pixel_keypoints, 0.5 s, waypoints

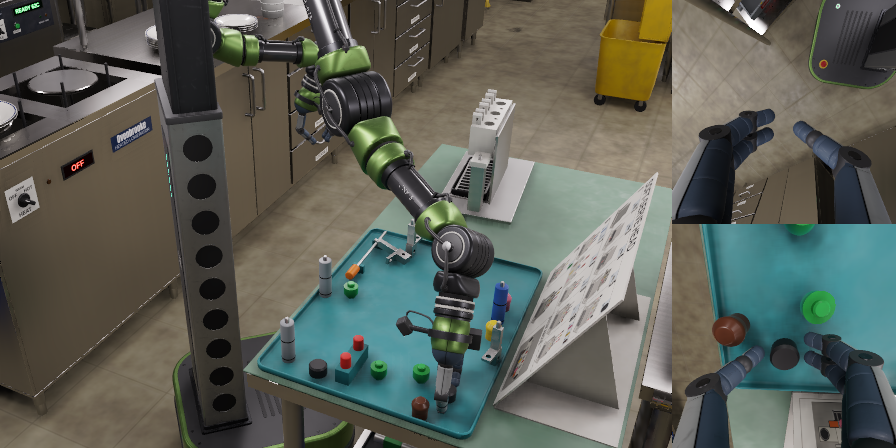R 175 267 1206, 1 84 54, 28 -52 81, 43, tips 0 -31 146, 12 30 147, -12 30 147. L -46 -240 2078, 18 81 56, -93 33 -18, 20, tips 0 19 145, 12 -18 147, -12 -18 147. Base. Camera 1772, 0 -86 -51

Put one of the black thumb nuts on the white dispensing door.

R613661500605760507609732494t500511500i500489500m500491500 L474311500475374500490365500t500500500i500500500m500500500 B500500500
